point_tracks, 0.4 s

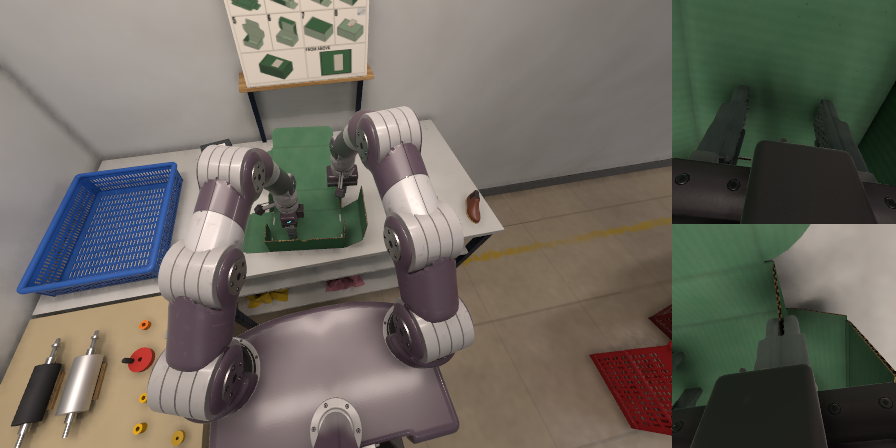R 17 -110 854, -1 44 90, 100 -6 4, 3. L -150 12 867, 0 54 84, 5 84 -54, 59. Base. Head -11 57. Camera 750, 0 -54 -84
0: (341.3, 170.0, 0.746)
1: (336.7, 191.9, 0.854)
2: (343.3, 191.5, 0.855)
10: (287.3, 205.9, 0.766)
11: (292.3, 235.9, 0.845)
12: (293.2, 217.0, 0.888)
base: (0.000, 0.000, 0.000)
head: (-0.199, 0.999)

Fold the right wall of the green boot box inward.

0: (342.6, 181.2, 0.732)
1: (338.2, 202.6, 0.838)
2: (344.9, 202.2, 0.839)
10: (287.8, 208.0, 0.775)
11: (292.6, 237.7, 0.854)
12: (293.4, 218.9, 0.898)
